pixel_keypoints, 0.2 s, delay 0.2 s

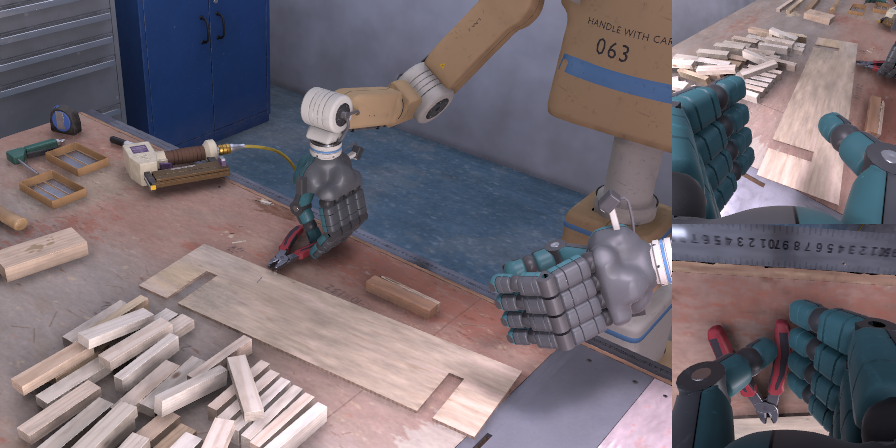R -25 23 1672, -3 87 50, 79 32 -52, 11, tips 0 -21 180, 43 16 183, 14 16 183, -14 16 183, -43 15 183. L 254 89 1170, -90 21 37, 24 -48 84, 72, tips 0 51 181, 43 -47 184, 14 -47 184, -14 -47 184, -43 -47 184. Camera 886, 3 -87 -50

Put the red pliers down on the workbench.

R493433508486512505494516508t500521491i500491496m500491496r500491496l500491497 L769570500683567502679623498t500501500i500500500m500500500r500500500l500500500
